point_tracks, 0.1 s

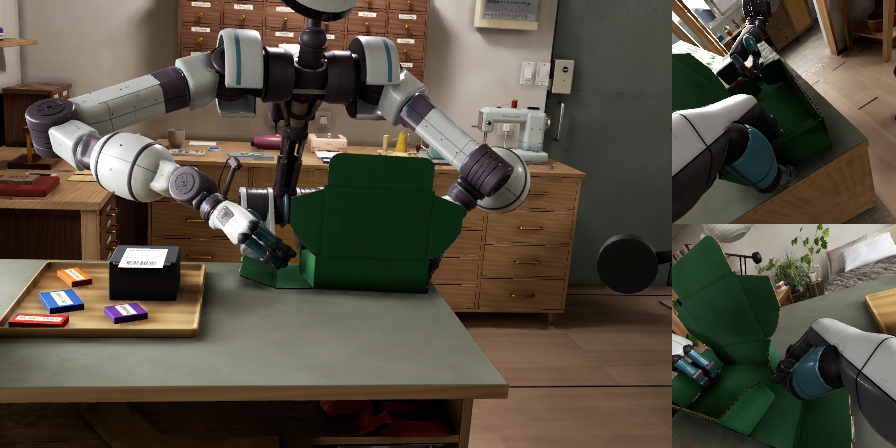R -106 63 1588, 77 59 23, 13 22 -97, 0, tips 20 68 147, 32 64 153, 5 62 153. L 172 97 1608, -6 97 24, 100 4 9, 22, tips 21 -38 153, 30 -81 154, 6 -81 154. Base. Camera 1361, 6 -97 -24
0: (237.0, 219.2, 1.560)
1: (283.4, 252.2, 1.598)
2: (284.0, 254.7, 1.579)
3: (0.020, 0.068, 0.147)
4: (0.032, 0.064, 0.153)
5: (0.005, 0.062, 0.153)
10: (422.1, 213.7, 1.579)
11: (427.0, 269.8, 1.610)
12: (407.2, 269.1, 1.607)
13: (0.021, -0.038, 0.153)
14: (0.030, -0.081, 0.154)
15: (0.006, -0.081, 0.154)
base: (0.000, 0.000, 0.000)

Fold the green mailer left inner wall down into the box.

0: (237.2, 221.9, 1.563)
1: (284.6, 253.9, 1.598)
2: (284.8, 256.8, 1.579)
3: (0.024, 0.079, 0.142)
4: (0.029, 0.050, 0.147)
5: (0.006, 0.055, 0.150)
10: (422.2, 213.8, 1.579)
11: (426.8, 269.8, 1.610)
12: (407.6, 269.2, 1.607)
13: (0.021, -0.040, 0.152)
15: (0.006, -0.081, 0.155)
